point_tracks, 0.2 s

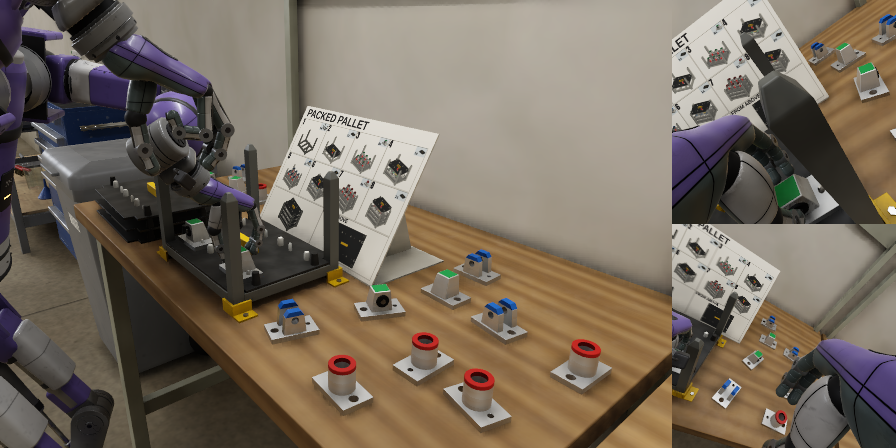R -177 -73 594, -1 93 36, 89 -15 42, 45, tips 15 17 124, 23 77 125, 6 77 125, -10 40 66. L -169 44 903, 4 93 36, -78 25 -57, 35, tips 15 -22 124, 24 -72 125, 6 -72 125, -10 -43 56. Base. Camera 451, 0 -93 -36
0: (167.6, 47.2, 0.551)
1: (149.1, 161.4, 0.580)
2: (207.6, 155.5, 0.608)
3: (0.015, 0.017, 0.124)
4: (0.023, 0.077, 0.125)
5: (0.006, 0.077, 0.125)
6: (-0.010, 0.040, 0.066)
10: (229.6, 181.8, 0.861)
11: (222.7, 253.0, 0.888)
12: (251.0, 244.2, 0.919)
13: (0.015, -0.022, 0.124)
14: (0.024, -0.072, 0.125)
15: (0.006, -0.072, 0.125)
16: (-0.010, -0.043, 0.056)
base: (0.000, 0.000, 0.000)

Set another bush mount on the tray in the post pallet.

0: (167.5, 47.1, 0.551)
1: (148.9, 161.3, 0.580)
2: (207.6, 155.3, 0.608)
10: (227.9, 158.2, 0.852)
11: (215.3, 231.5, 0.877)
12: (254.8, 222.2, 0.913)
13: (0.015, -0.013, 0.124)
14: (0.024, -0.080, 0.125)
15: (0.006, -0.080, 0.125)
16: (-0.010, -0.042, 0.061)
